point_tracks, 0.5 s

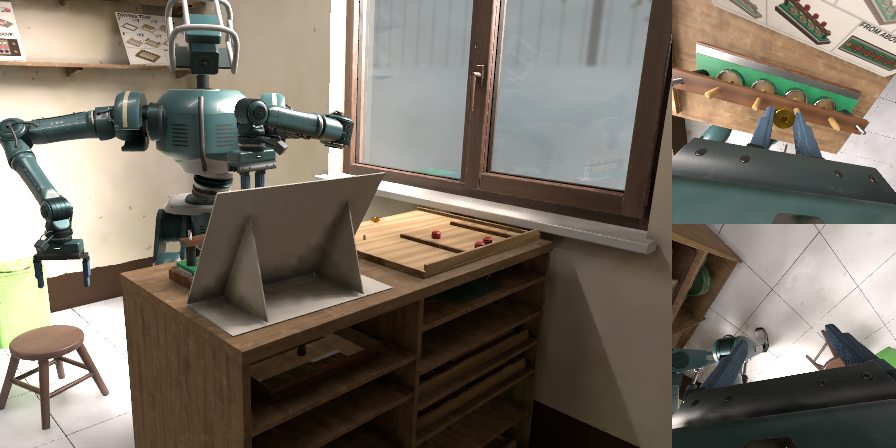R -758 164 1581, -2 97 25, -99 2 -14, 110. L -200 -59 1369, -2 97 25, -70 17 -70, 27. Base. Camera 1244, 2 -97 -25
0: (58.7, 240.3, 1.552)
1: (87.6, 280.9, 1.591)
2: (38.3, 282.4, 1.572)
10: (251.0, 148.9, 1.339)
11: (244.2, 200.1, 1.353)
12: (259.8, 197.3, 1.386)
base: (0.000, 0.000, 0.000)

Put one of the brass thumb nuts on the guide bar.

0: (58.7, 240.3, 1.552)
1: (87.6, 280.9, 1.591)
2: (38.3, 282.5, 1.572)
10: (206.2, 152.0, 1.275)
11: (200.5, 205.4, 1.290)
12: (215.5, 202.9, 1.319)
